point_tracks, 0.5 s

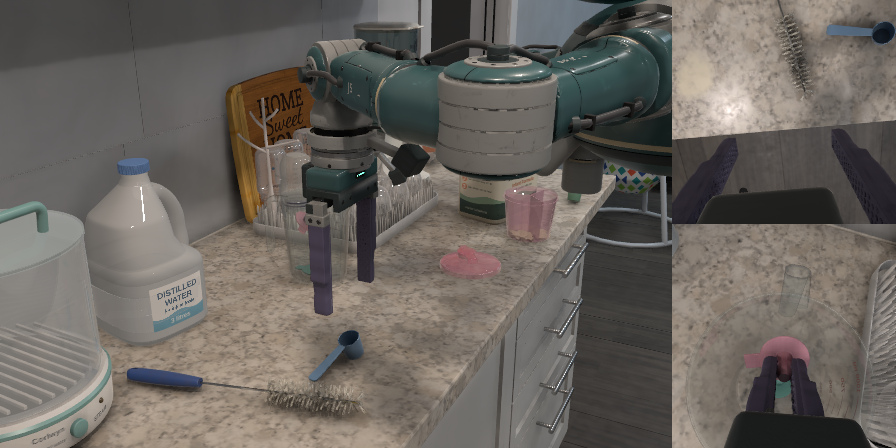R -39 -17 1247, -49 71 50, 35 -37 86, 11. L 10 67 775, 3 94 34, 51 -31 80, 80. Camera 520, -3 -94 -34
0: (347.3, 161.0, 1.187)
1: (309.0, 216.3, 1.234)
2: (315.7, 209.9, 1.261)
10: (342.0, 177.8, 0.734)
11: (366.8, 268.4, 0.815)
12: (320.1, 303.4, 0.735)

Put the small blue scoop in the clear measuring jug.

0: (347.3, 160.8, 1.187)
1: (305.0, 220.0, 1.218)
2: (319.5, 206.2, 1.276)
10: (342.0, 177.8, 0.734)
11: (366.8, 268.4, 0.815)
12: (320.2, 303.4, 0.735)
